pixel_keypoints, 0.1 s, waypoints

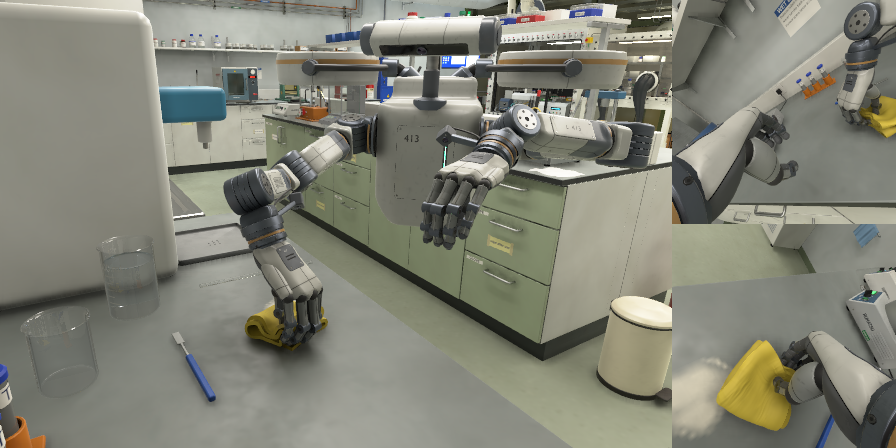R -71 162 714, -17 92 35, 82 33 -46, 17, tips 16 34 122, 21 63 124, 4 67 124, -12 65 122, -28 67 109. L 147 18 634, -27 96 0, 62 17 77, 36, tips 15 -21 124, 21 -72 125, 4 -73 125, -12 -73 122, -28 -75 110. Camera 402, 1 -95 -32

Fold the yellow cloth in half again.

R466551501445644502465661498t500497501i500501501m500500500r500499500l500498500 L627396499t500500500i500500500m500501500r500500500l500500500
